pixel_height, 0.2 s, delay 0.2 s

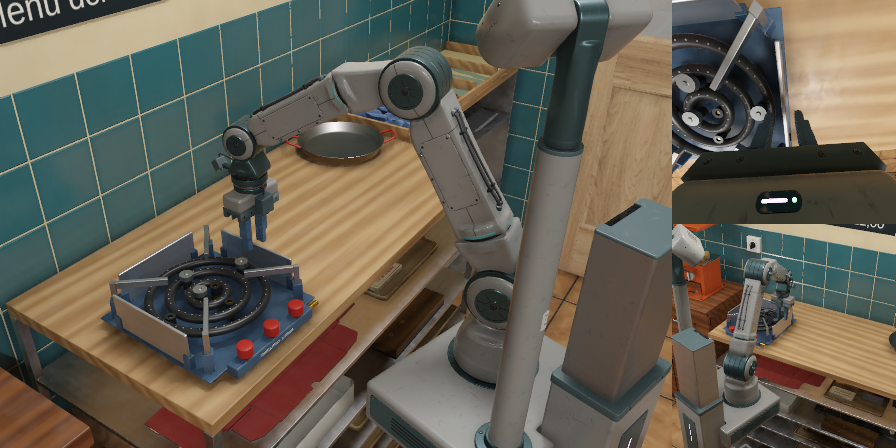R -164 742 1141, 0 100 0, 59 0 81, 30. Base. Camera 845, 0 53 85, 100 0 0

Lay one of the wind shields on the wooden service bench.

R254242093500500500500
